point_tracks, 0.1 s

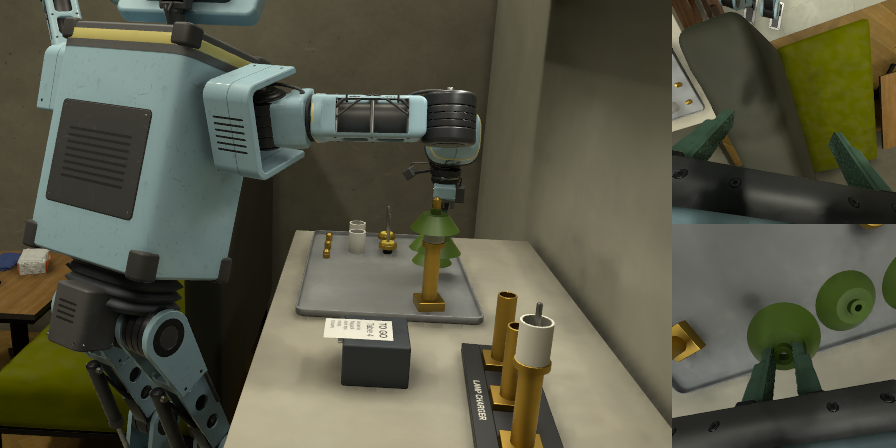R 243 20 1571, -4 96 28, 16 -27 95, 21. L -381 -352 1766, -4 96 28, -84 -18 51, 110. Base. Camera 1382, 4 -96 -28
0: (444.1, 181.1, 1.537)
1: (439.8, 234.4, 1.552)
2: (440.0, 229.3, 1.591)
10: (187.2, 39.6, 1.733)
11: (170.2, 85.4, 1.799)
12: (206.9, 89.4, 1.733)
base: (0.000, 0.000, 0.000)

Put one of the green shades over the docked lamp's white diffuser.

0: (451.5, 161.8, 1.514)
1: (446.1, 215.6, 1.532)
2: (447.6, 211.8, 1.564)
10: (187.1, 39.7, 1.733)
11: (170.2, 85.5, 1.799)
12: (206.9, 89.5, 1.733)
